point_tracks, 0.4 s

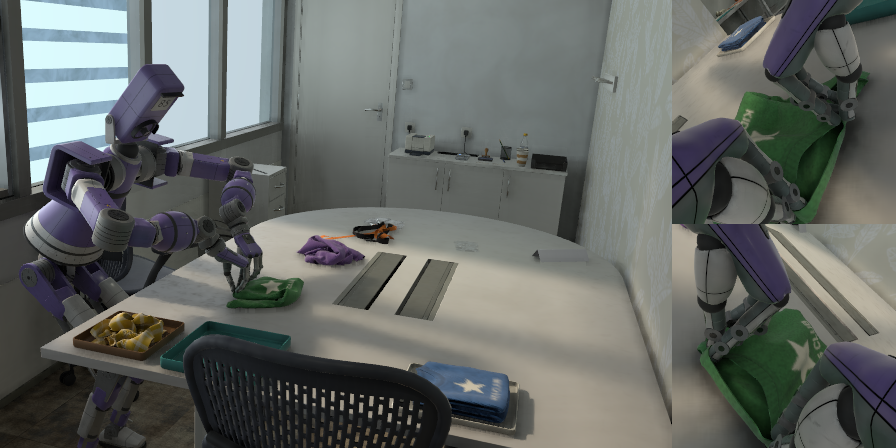R -311 196 2104, -2 96 26, 97 -5 25, 0, tips 13 39 125, 17 53 126, 3 50 125, -12 47 121. L -289 171 2207, -3 97 23, -68 -19 71, 0, tips 14 -50 124, 26 -49 125, 4 -53 125, -13 -47 122. Base. Camera 782, 6 -96 -26
0: (234.5, 249.0, 2.072)
1: (232.0, 286.1, 2.101)
2: (238.4, 285.6, 2.106)
3: (0.013, 0.039, 0.125)
4: (0.017, 0.053, 0.126)
5: (0.003, 0.050, 0.125)
6: (-0.012, 0.047, 0.121)
10: (246.5, 239.7, 2.180)
11: (244.6, 274.5, 2.214)
12: (248.2, 276.0, 2.200)
13: (0.014, -0.050, 0.124)
14: (0.026, -0.049, 0.125)
15: (0.004, -0.053, 0.125)
16: (-0.013, -0.047, 0.122)
base: (0.000, 0.000, 0.000)

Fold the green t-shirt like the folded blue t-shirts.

0: (223.9, 246.5, 2.086)
1: (219.3, 283.3, 2.113)
2: (225.7, 283.1, 2.119)
3: (0.017, 0.066, 0.113)
4: (0.019, 0.037, 0.120)
5: (0.004, 0.044, 0.122)
6: (-0.012, 0.047, 0.122)
10: (236.1, 238.4, 2.187)
11: (233.7, 272.3, 2.226)
12: (236.9, 274.2, 2.212)
13: (0.018, -0.071, 0.114)
14: (0.019, -0.035, 0.119)
15: (0.005, -0.047, 0.122)
